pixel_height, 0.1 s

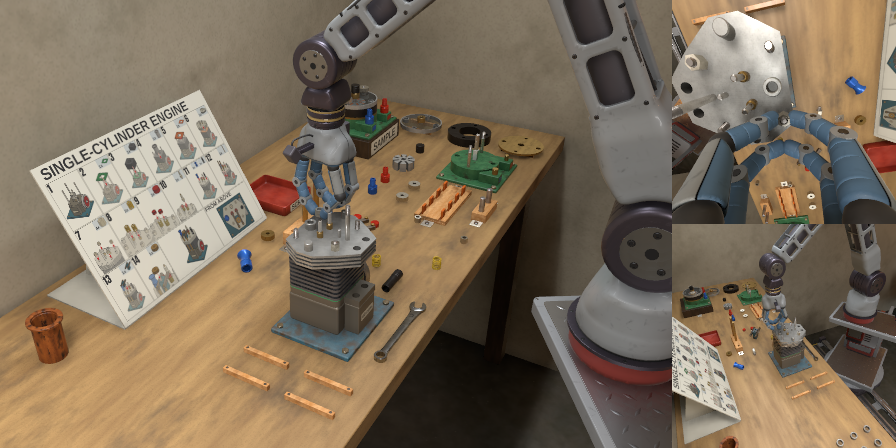R -16 573 1009, 0 100 0, -78 0 63, 7, tips 19 -11 145, 18 12 146, -18 5 143, -18 -5 143. Base. Camera 761, 0 52 86, 100 0 0

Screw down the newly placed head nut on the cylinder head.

R324203188500482500493t501499500i500501501
